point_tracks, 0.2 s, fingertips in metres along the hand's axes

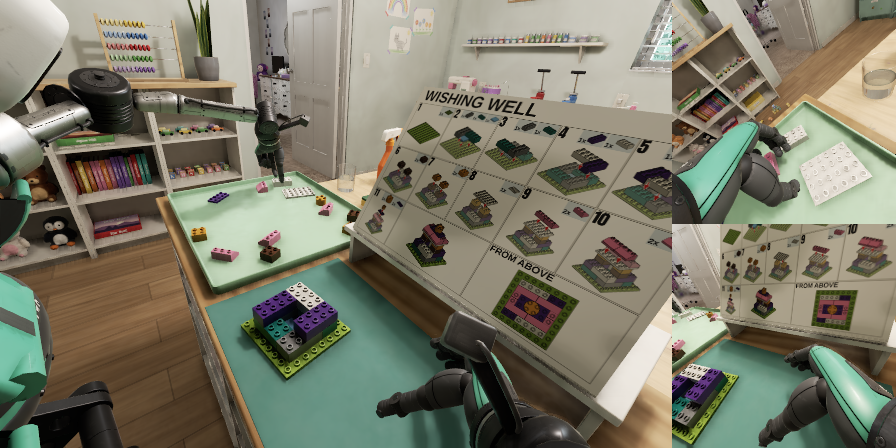R 97 182 364, -51 38 77, 71 -31 63, 96, tips 15 -12 123, 21 106 124, 4 106 125, -13 107 122, -28 104 102. L -178 -154 953, 10 85 51, 35 45 -82, 43, tips 15 -18 125, 24 -76 126, 6 -75 125, -10 -40 66, -21 -39 60. Camera 393, 4 -88 -48
0: (511.8, 375.1, 0.272)
1: (386.3, 407.1, 0.328)
2: (439.5, 346.6, 0.400)
3 thumb: (0.015, -0.012, 0.123)
4 index: (0.021, 0.106, 0.124)
5 middle: (0.004, 0.106, 0.125)
6 ring: (-0.013, 0.107, 0.122)
7 little: (-0.028, 0.104, 0.102)
10: (270.7, 136.2, 0.892)
11: (280.5, 177.5, 0.928)
12: (276.7, 171.1, 0.979)
13 thumb: (0.015, -0.018, 0.125)
14 index: (0.024, -0.076, 0.126)
15 middle: (0.006, -0.075, 0.125)
16 ring: (-0.010, -0.040, 0.066)
17 little: (-0.021, -0.039, 0.060)

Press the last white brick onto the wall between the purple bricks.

0: (512.4, 374.0, 0.271)
1: (386.7, 406.1, 0.327)
2: (439.9, 345.7, 0.400)
10: (273.4, 134.2, 0.933)
11: (283.9, 173.6, 0.971)
12: (280.1, 167.4, 1.022)
